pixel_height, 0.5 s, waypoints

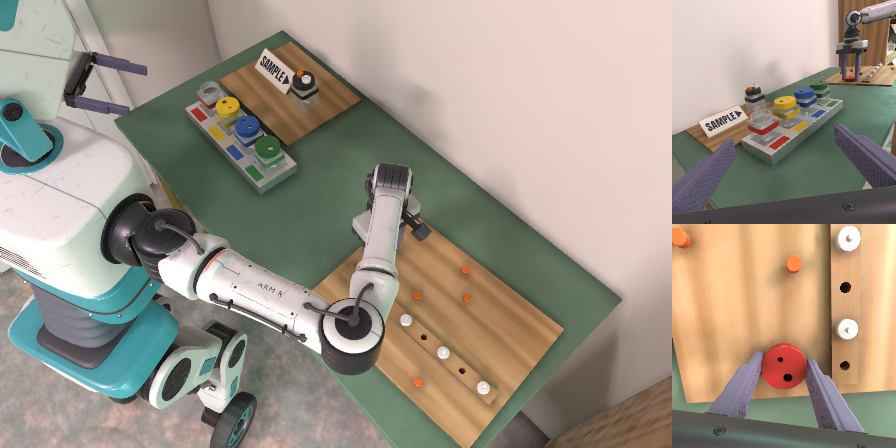R 95 973 541, 0 100 0, -84 0 -54, 55. L -489 878 940, 97 21 -10, -10 0 -100, 128. Base. Camera 996, 0 84 54, 100 0 0

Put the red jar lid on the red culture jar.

R380249039500500500495 B500500500
